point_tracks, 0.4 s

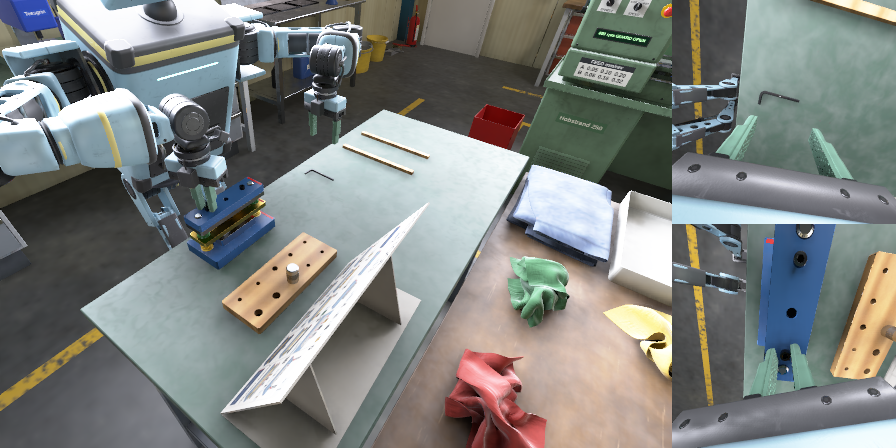R -292 -44 804, -4 74 67, 97 19 -16, 19. L -35 -262 1052, -4 74 67, 81 41 -41, 70. Base. Camera 660, 4 -74 -67
0: (193.6, 157.3, 0.724)
1: (197.7, 201.9, 0.807)
2: (213.4, 205.1, 0.801)
10: (324.2, 94.0, 0.972)
11: (335.6, 139.0, 1.034)
12: (311.2, 129.4, 1.071)
base: (0.000, 0.000, 0.000)

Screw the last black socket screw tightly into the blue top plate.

0: (194.1, 157.4, 0.723)
1: (197.8, 206.7, 0.794)
2: (214.0, 200.2, 0.814)
10: (324.3, 94.1, 0.972)
11: (335.7, 139.0, 1.034)
12: (311.2, 129.5, 1.071)
